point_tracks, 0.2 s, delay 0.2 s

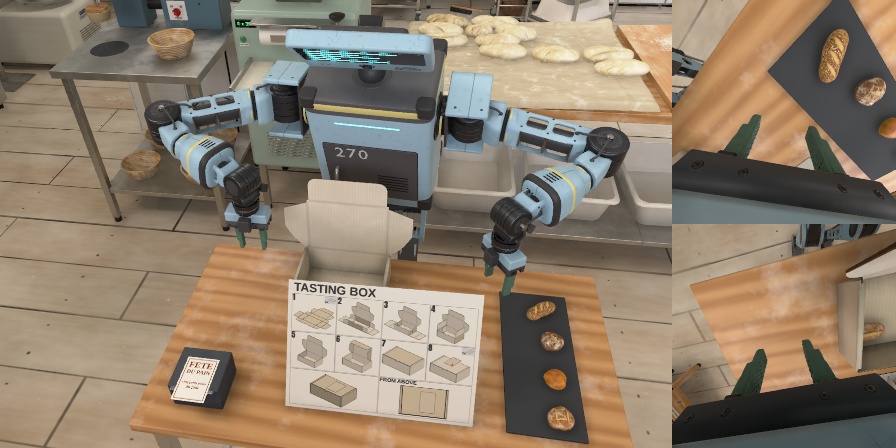R -224 53 1554, 4 76 64, 98 8 -16, 50. L 405 143 1436, 3 76 64, 39 58 -71, 63. Base. Camera 1164, -4 -76 -64
0: (246.2, 208.1, 1.477)
1: (240.2, 241.6, 1.559)
2: (265.0, 243.7, 1.548)
10: (503.8, 244.5, 1.359)
11: (506.3, 291.0, 1.407)
12: (486.9, 269.4, 1.466)
base: (0.000, 0.000, 0.000)

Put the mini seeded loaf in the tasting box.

0: (246.2, 208.1, 1.477)
1: (240.1, 241.6, 1.559)
2: (265.0, 243.7, 1.548)
10: (542.6, 252.6, 1.364)
11: (545.7, 298.0, 1.413)
12: (521.6, 277.6, 1.470)
